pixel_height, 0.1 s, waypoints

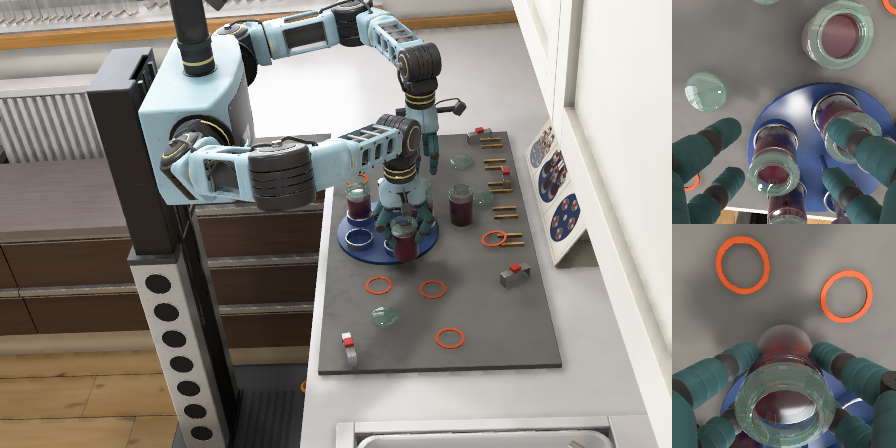R 42 962 1255, 2 100 1, -100 2 -7, 32, tips 19 -23 131, 19 25 131, -19 24 131, -19 -23 131. L 90 916 1440, -2 100 0, 8 0 -100, 54, tips 19 35 131, 19 -35 131, -19 -35 131, -19 35 131. Base. Camera 1064, -6 59 80, 100 9 0

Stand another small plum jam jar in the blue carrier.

R366213110500529502485t500510497i500483495m500485496r500515495 L457176122500499498501t500500500i500500500m500500500r500500500 B500500500
